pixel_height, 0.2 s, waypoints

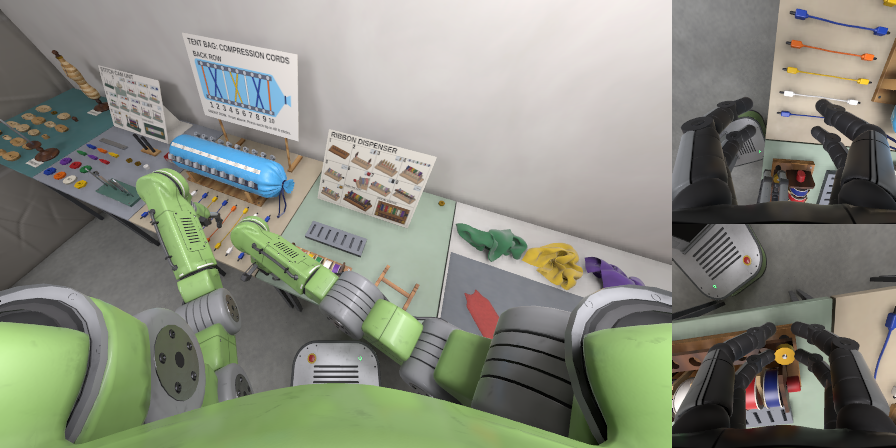R -215 742 283, 0 100 0, -86 0 50, 16, tips 18 -16 147, 18 16 147, -18 20 147, -18 -19 147. L -420 632 364, -13 99 10, 28 -6 96, 69, tips 18 43 147, 18 -43 147, -18 -43 147, -18 43 147. Base. Head 0 57. Camera 808, 0 84 54, 100 0 0

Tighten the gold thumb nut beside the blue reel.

R271269066500536500501t500500500i500500500m500488496r500514495 L206234177500499499501t500500500i500500500m500500500r500500500 E499500
